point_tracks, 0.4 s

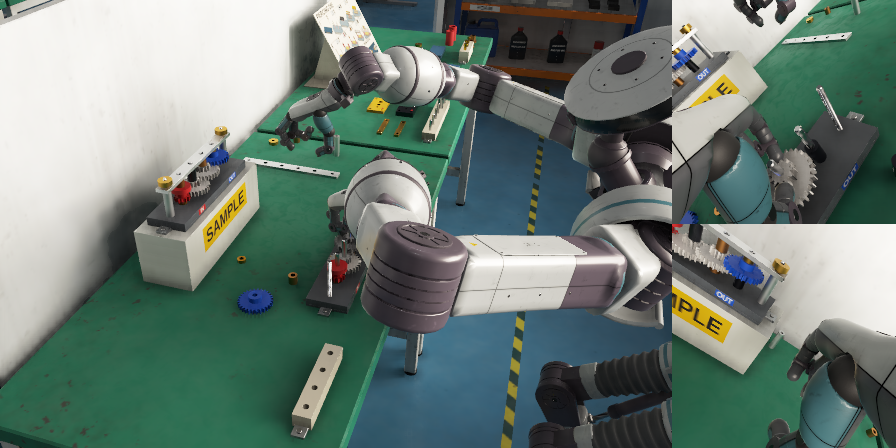R -76 -180 1598, -7 82 57, -95 -23 21, 34, tips 24 21 138, 23 96 140, 9 54 92. L 29 38 1439, -2 82 57, 70 42 -57, 15, tips 24 -33 134, 26 -81 136, 8 -56 78. Base. Camera 877, 0 -84 -55
0: (306.6, 105.0, 1.531)
1: (314.6, 152.2, 1.593)
2: (294.2, 147.8, 1.604)
3: (0.024, 0.021, 0.138)
4: (0.023, 0.096, 0.140)
5: (0.009, 0.054, 0.092)
10: (350.0, 194.3, 1.370)
11: (353.8, 243.3, 1.429)
12: (342.6, 236.5, 1.449)
13: (0.024, -0.033, 0.134)
14: (0.026, -0.081, 0.136)
15: (0.008, -0.056, 0.078)
base: (0.000, 0.000, 0.000)

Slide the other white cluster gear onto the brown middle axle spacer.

0: (306.4, 104.9, 1.530)
1: (314.6, 152.1, 1.592)
2: (294.0, 147.8, 1.604)
3: (0.023, 0.021, 0.138)
4: (0.024, 0.096, 0.140)
10: (349.6, 197.6, 1.374)
11: (351.0, 244.9, 1.437)
12: (344.6, 241.0, 1.448)
13: (0.024, -0.035, 0.132)
14: (0.026, -0.076, 0.133)
